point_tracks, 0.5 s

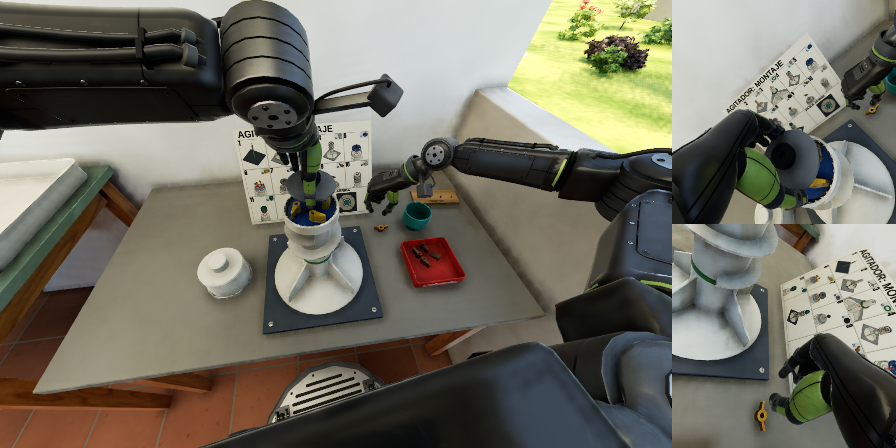R 120 -39 639, 0 65 76, -95 -24 20, 11, tips 15 28 124, 16 65 125, 6 44 74, -10 40 66, -21 39 59. L -45 -73 392, 0 64 76, 8 76 -64, 80, tips 15 -3 125, 20 -99 126, 4 -97 126, -12 -94 121, -28 -95 107. Camera 580, 0 -64 -77
0: (384.0, 175.4, 0.548)
1: (382.4, 210.7, 0.636)
2: (371.6, 208.2, 0.642)
3: (0.015, 0.028, 0.124)
4: (0.016, 0.065, 0.125)
5: (0.006, 0.044, 0.074)
6: (-0.010, 0.040, 0.066)
7: (-0.021, 0.039, 0.059)
10: (301.1, 111.3, 0.301)
11: (309.5, 201.5, 0.360)
12: (309.1, 164.6, 0.425)
13: (0.015, -0.003, 0.125)
14: (0.020, -0.099, 0.126)
15: (0.004, -0.097, 0.126)
16: (-0.012, -0.094, 0.121)
17: (-0.028, -0.095, 0.107)

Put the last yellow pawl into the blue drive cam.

0: (388.2, 192.9, 0.622)
1: (386.1, 222.2, 0.711)
2: (376.4, 219.9, 0.717)
4: (0.015, 0.066, 0.125)
10: (301.0, 111.1, 0.301)
11: (309.5, 198.2, 0.365)
12: (309.2, 166.7, 0.420)
13: (0.016, -0.025, 0.124)
14: (0.019, -0.090, 0.128)
15: (0.005, -0.086, 0.126)
16: (-0.012, -0.093, 0.122)
17: (-0.028, -0.096, 0.107)
